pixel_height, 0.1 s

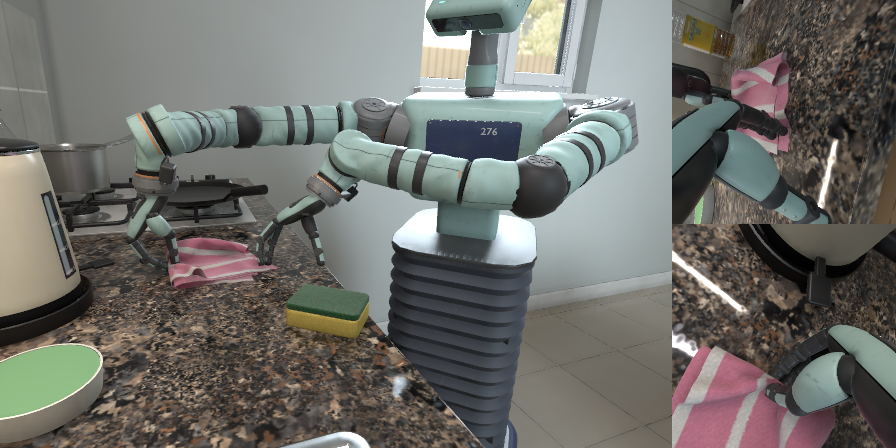R -263 244 605, 49 86 10, -85 50 -17, 1, tips 13 35 103, 18 48 104, 3 49 104. L -71 251 643, 0 94 -33, 100 -3 -8, 81, tips 13 10 103, 18 -82 106, 3 -90 106. Camera 266, 1 28 96, 100 -2 0

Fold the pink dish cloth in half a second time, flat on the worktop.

R170261021500500500499t500497500i499501500m500503500 L291259013500500499500t500500501i500504501m500500500
